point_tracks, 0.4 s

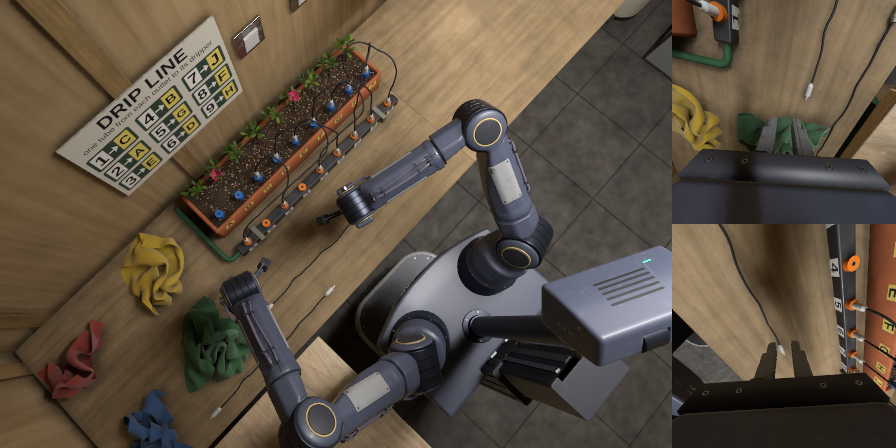R 52 -51 1229, 4 -4 100, -50 -87 -2, 21. L -234 202 1165, -15 27 95, 80 60 -4, 21. Base. Camera 1307, 0 -21 -98
0: (354.1, 204.5, 1.109)
1: (357.8, 210.9, 1.229)
2: (350.4, 198.0, 1.228)
10: (242.7, 295.6, 1.051)
11: (250.7, 305.9, 1.164)
12: (238.4, 296.3, 1.166)
base: (0.000, 0.000, 0.000)

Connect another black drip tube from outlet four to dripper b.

0: (357.4, 201.5, 1.136)
1: (368.9, 204.7, 1.252)
2: (359.7, 193.4, 1.254)
10: (259.4, 290.3, 1.083)
11: (260.2, 308.4, 1.186)
12: (248.8, 298.1, 1.189)
